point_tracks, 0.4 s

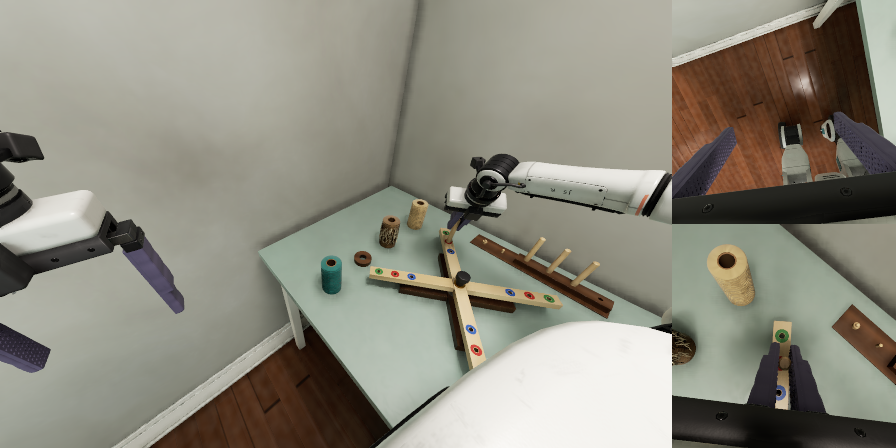R 371 4 701, 12 43 89, 96 18 -22, 13. L -277 126 276, 0 78 63, 87 -32 39, 128. Base. Head -30 39. Camera 569, 0 -78 -63
0: (469.4, 205.0, 0.594)
1: (447.9, 223.3, 0.705)
2: (459.2, 225.1, 0.698)
10: (25.4, 260.1, 0.201)
11: (178.6, 298.6, 0.305)
12: (26.6, 358.2, 0.248)
base: (0.000, 0.000, 0.000)
head: (-0.521, 0.684)

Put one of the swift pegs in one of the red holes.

0: (469.3, 204.9, 0.594)
1: (442.6, 222.3, 0.708)
2: (464.5, 226.0, 0.694)
